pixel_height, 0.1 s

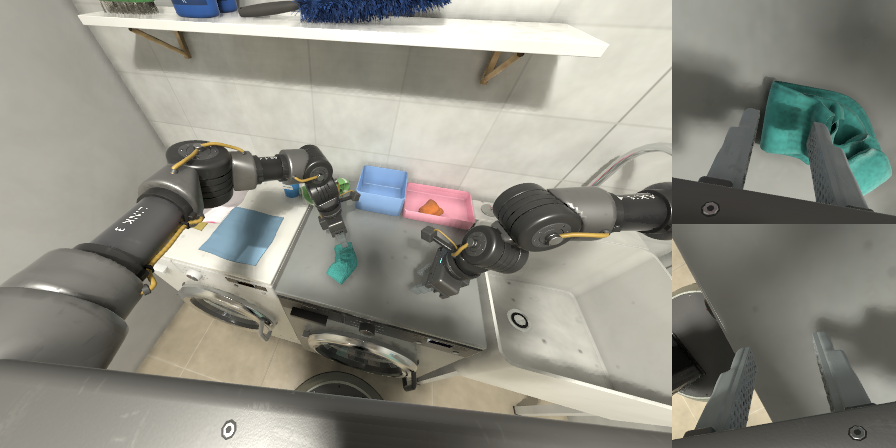R 211 521 252, -29 94 17, 51 0 86, 44. L 23 598 439, 29 95 -11, 20 -18 -96, 37. Base. Head 5 50. Camera 947, 0 77 64, 100 0 0

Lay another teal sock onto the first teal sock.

R419280426 L342241331499500500503 B500500500
